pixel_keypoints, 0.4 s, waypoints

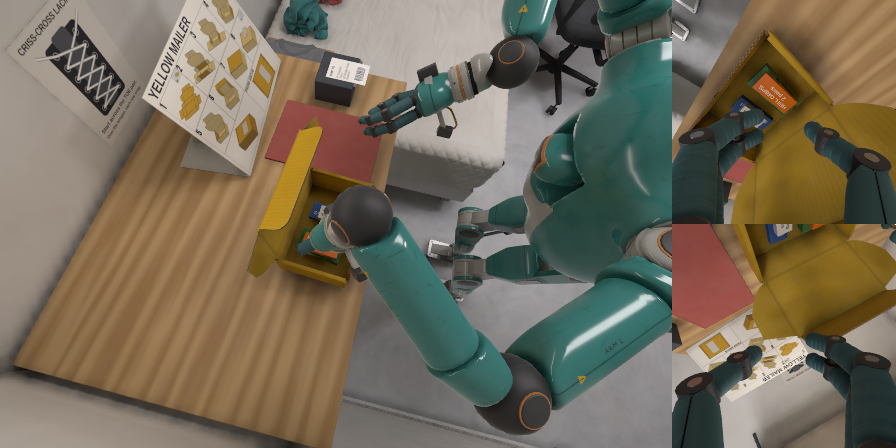R 70 -203 582, -85 19 49, -28 64 -72, 43, tips 0 -31 145, 12 30 147, -12 30 147. L -20 31 580, -21 17 96, -90 36 -26, 40, tips 0 29 145, 12 -28 146, -12 -28 146. Base. Camera 741, 5 -34 -94

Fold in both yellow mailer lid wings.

R585284504527318503529355523t500500500i500500500m500500500 L494526444461540448492534454t500499500i500500500m500500500
